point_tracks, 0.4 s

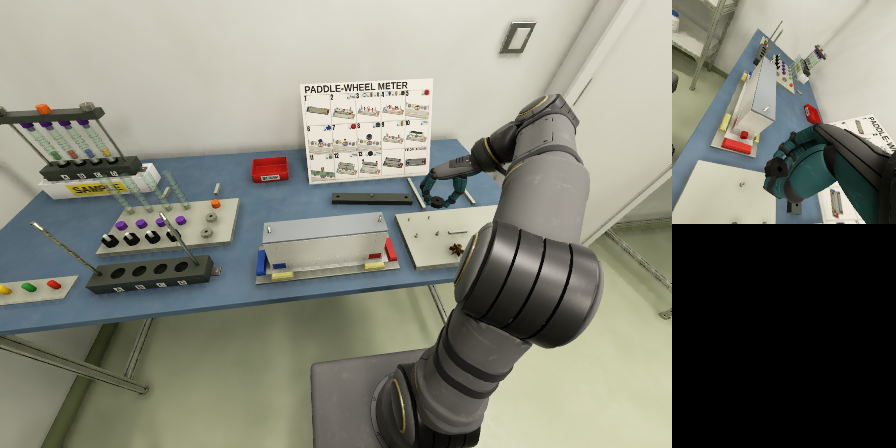R 223 -51 546, 1 68 73, -92 -28 27, 22, tips 14 22 104, 21 56 105, 5 56 105. Base. Head -7 47. Camera 529, 0 -68 -73
0: (455.9, 150.8, 0.458)
1: (446.9, 202.2, 0.540)
2: (427.1, 197.3, 0.551)
3: (0.014, 0.022, 0.104)
4: (0.021, 0.056, 0.105)
5: (0.005, 0.056, 0.105)
base: (0.000, 0.000, 0.000)
head: (-0.119, 0.822)

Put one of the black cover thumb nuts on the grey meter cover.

0: (409.1, 148.7, 0.439)
1: (403.1, 200.0, 0.526)
2: (390.2, 199.4, 0.528)
3: (0.015, 0.040, 0.099)
4: (0.019, 0.048, 0.103)
5: (0.005, 0.047, 0.102)
